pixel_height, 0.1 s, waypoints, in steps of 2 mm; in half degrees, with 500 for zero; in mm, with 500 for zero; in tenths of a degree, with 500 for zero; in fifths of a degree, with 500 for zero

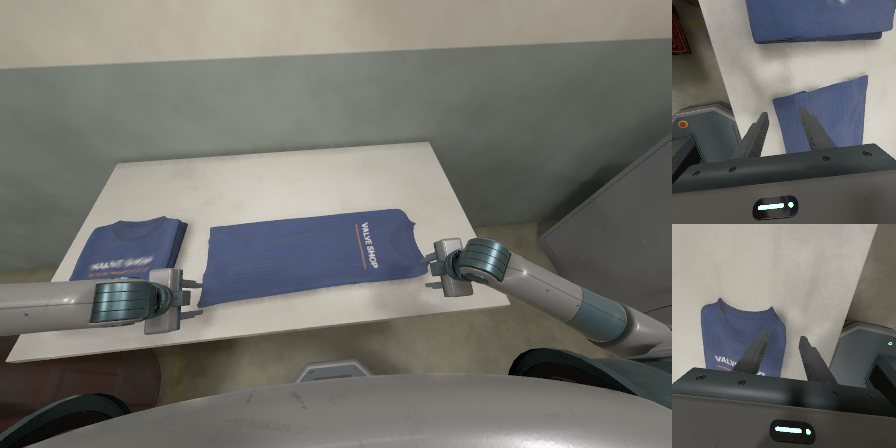R 264 669 298, -4 94 33, 10 33 -94, 57. L -372 669 221, -4 94 33, -11 -33 94, 58. Base. Head -5 55. Camera 1560, 0 82 57, 100 0 0

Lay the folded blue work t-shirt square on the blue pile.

R430265462496500500500 L191292462490500499500 B501500500 E499500
